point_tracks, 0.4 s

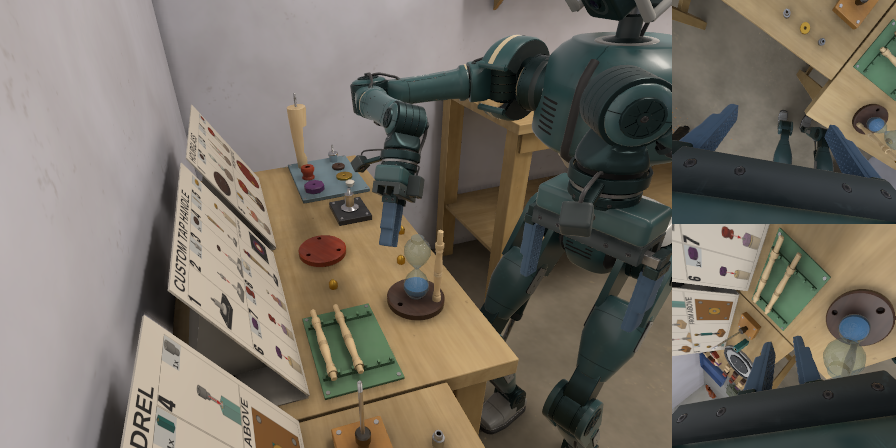R 92 27 774, -14 99 -2, 40 8 91, 24. L 272 74 503, 7 86 51, -57 -39 72, 110. Base. Camera 1423, -7 -85 -52
0: (397.3, 170.3, 0.777)
1: (384.1, 237.9, 0.754)
2: (391.7, 239.0, 0.795)
10: (601.4, 193.8, 0.442)
11: (525.2, 262.0, 0.550)
12: (636.5, 319.9, 0.456)
base: (0.000, 0.000, 0.000)

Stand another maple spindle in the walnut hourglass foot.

0: (352.9, 201.7, 0.832)
1: (349.0, 265.0, 0.789)
2: (368.1, 265.7, 0.815)
10: (601.3, 193.8, 0.442)
11: (525.2, 262.1, 0.550)
12: (636.5, 320.0, 0.456)
